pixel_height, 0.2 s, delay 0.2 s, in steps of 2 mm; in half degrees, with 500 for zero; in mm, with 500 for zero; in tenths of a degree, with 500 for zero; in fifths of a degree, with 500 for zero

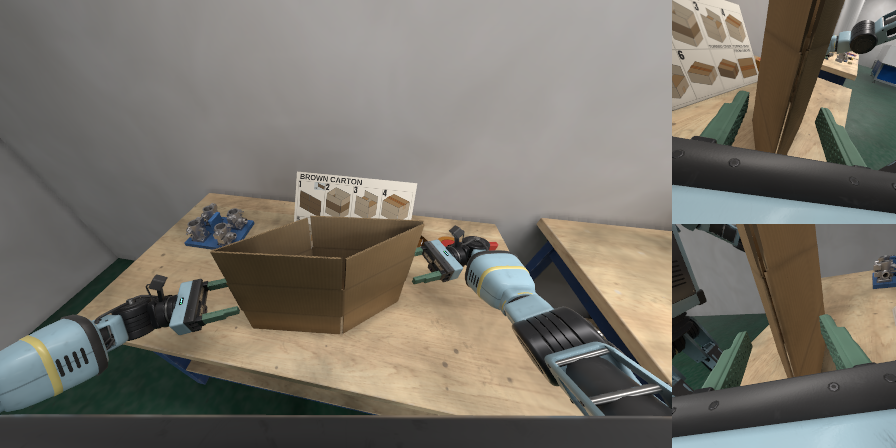R 199 491 378, -96 1 -27, -27 1 96, 73. L -247 490 293, 96 0 27, 27 0 -96, 72. Base. Head 0 41. Camera 1438, 0 66 75, 100 0 0

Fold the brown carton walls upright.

R408266473500500500444 L233295474500500500446 B500500500
